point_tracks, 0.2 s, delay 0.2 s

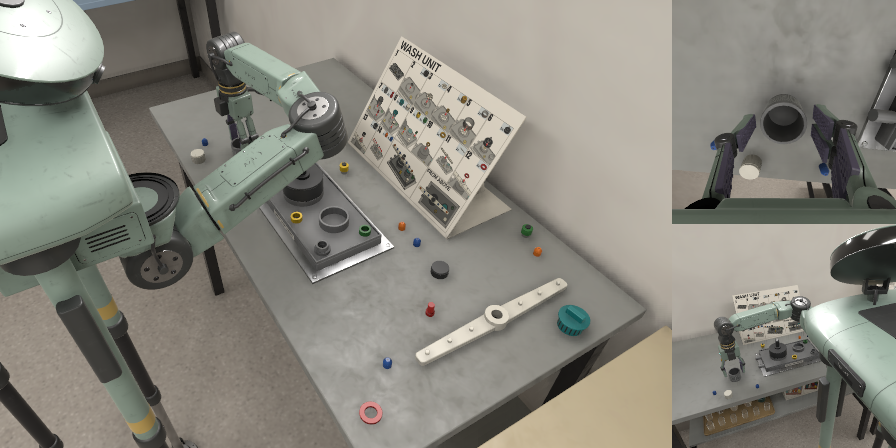R -241 -210 1344, 1 72 69, 60 55 -58, 71. Base. Camera 824, 0 -72 -69
0: (233.9, 99.4, 1.261)
1: (232.0, 132.8, 1.371)
2: (249.6, 149.3, 1.318)
base: (0.000, 0.000, 0.000)

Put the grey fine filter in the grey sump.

0: (233.8, 100.8, 1.264)
1: (231.8, 134.0, 1.373)
2: (249.4, 150.5, 1.320)
